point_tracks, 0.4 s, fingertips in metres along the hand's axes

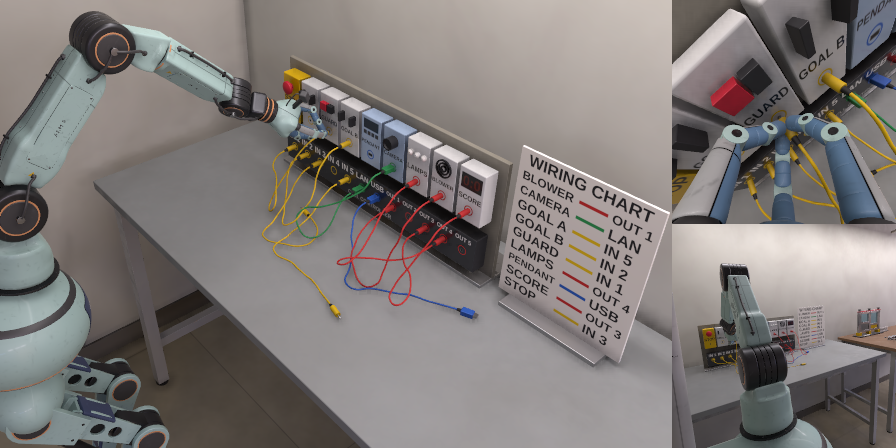R -40 -236 1774, 78 23 58, -22 97 -9, 5, tips 0 -6 143, 12 4 145, -12 5 145. Base. Camera 1044, -1 -81 -59
0: (280.5, 115.0, 1.703)
1: (320.4, 125.5, 1.775)
2: (318.3, 134.9, 1.772)
3 thumb: (0.000, -0.006, 0.143)
4 index: (0.012, 0.004, 0.145)
5 middle: (-0.012, 0.005, 0.145)
base: (0.000, 0.000, 0.000)

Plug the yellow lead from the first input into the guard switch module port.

0: (277.5, 126.2, 1.700)
1: (318.6, 125.2, 1.771)
2: (317.5, 139.9, 1.771)
3 thumb: (0.000, -0.018, 0.144)
4 index: (0.020, 0.009, 0.145)
5 middle: (-0.019, 0.010, 0.145)
